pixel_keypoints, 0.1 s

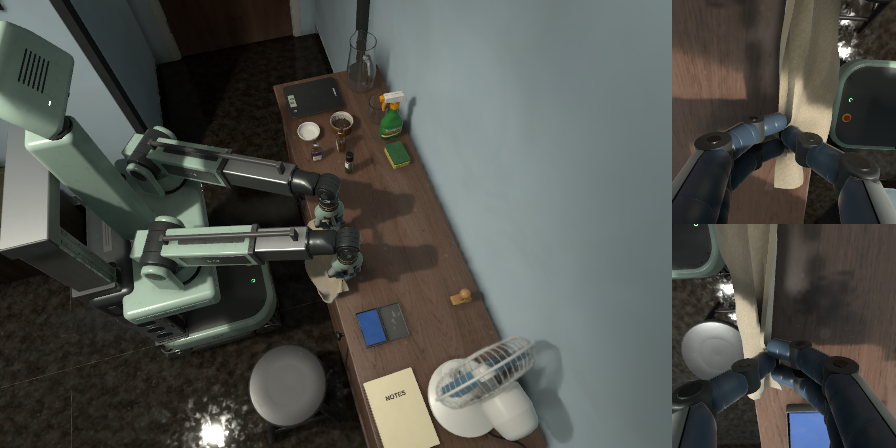R 32 155 1335, 0 45 89, 96 -25 12, 0, tips 0 -16 142, 12 -5 144, -12 -4 143. L -20 7 1409, 1 45 90, -96 25 -12, 0, tips 0 7 145, 12 -6 147, -12 -6 145. Camera 2134, 0 -45 -89

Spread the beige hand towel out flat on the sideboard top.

R495557493492579494498577494t500530481i500477483m500478485 L478479494477507494483504494t500465473i500531480m500527484
